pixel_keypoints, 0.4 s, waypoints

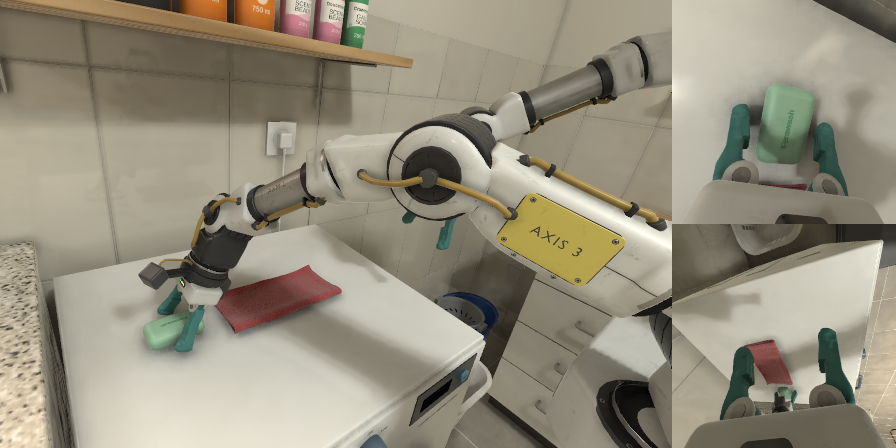R 165 11 644, -29 84 47, 58 54 -61, 72. L -249 157 541, -50 85 15, -62 -47 63, 71. Camera 1256, 12 -91 -40

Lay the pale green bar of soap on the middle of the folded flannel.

R618420499570487499607529500 L374553499334630484347669517
